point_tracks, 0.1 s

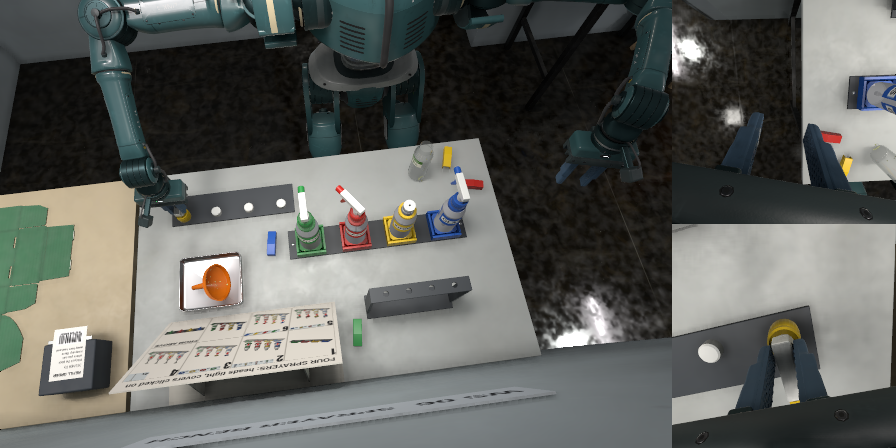R -420 -40 1042, 1 34 94, -99 12 -3, 20. L 509 -98 844, 0 47 88, -99 -12 6, 40. Base. Camera 1021, -1 -34 -94
0: (156.4, 188.8, 0.929)
1: (183.7, 207.1, 1.043)
2: (168.6, 208.8, 1.042)
10: (606.5, 140.7, 0.738)
11: (557.8, 175.7, 0.846)
12: (586.7, 178.8, 0.842)
base: (0.000, 0.000, 0.000)

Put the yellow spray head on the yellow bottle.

0: (156.4, 188.8, 0.930)
1: (182.0, 207.3, 1.043)
2: (170.4, 208.6, 1.042)
